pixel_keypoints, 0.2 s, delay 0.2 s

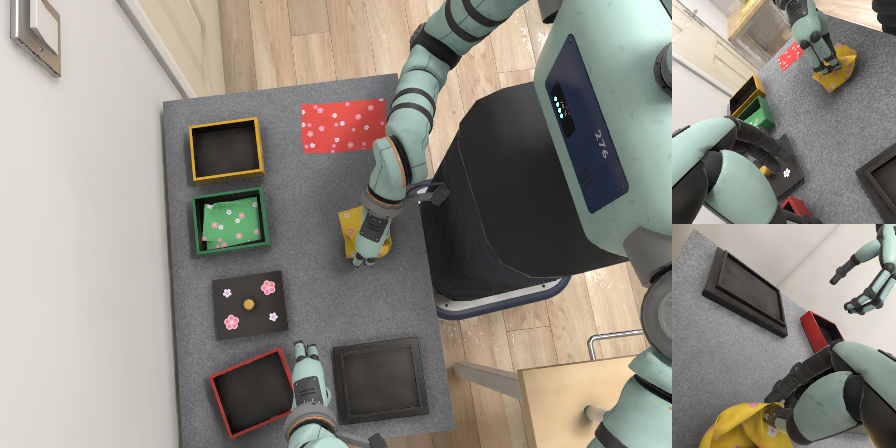R 56 49 876, -3 29 96, -43 86 -27, 0, tips 13 36 103, 18 46 105, 3 44 104. L -31 226 768, 2 21 98, 27 94 -21, 52, tips 12 -7 104, 18 -72 105, 3 -72 105. Base. Camera 918, -2 -21 -98

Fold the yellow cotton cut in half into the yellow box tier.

R546541513542554512537570513t502508497i499493497m500500500 L473734500484762499472686501t500500500i500500500 B500500500
